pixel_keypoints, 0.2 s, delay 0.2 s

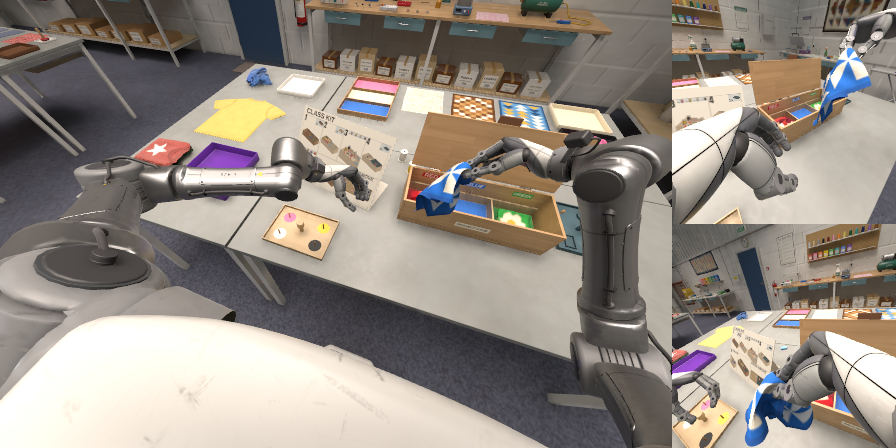R 315 -125 530, -69 31 65, 18 -81 57, 0, tips 17 42 135, 25 55 136, 7 55 137, -12 51 131. L 65 -64 647, 48 77 42, -64 63 -43, 36, tips 14 -25 134, 25 -77 135, 7 -77 135, -11 -77 131. Base. Head 20 54. Camera 744, 0 -58 -82

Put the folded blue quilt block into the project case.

R695379500t503527489i497487494m498490494 L509421508531478498540455508t500500500i500500500m500500500 B500500500
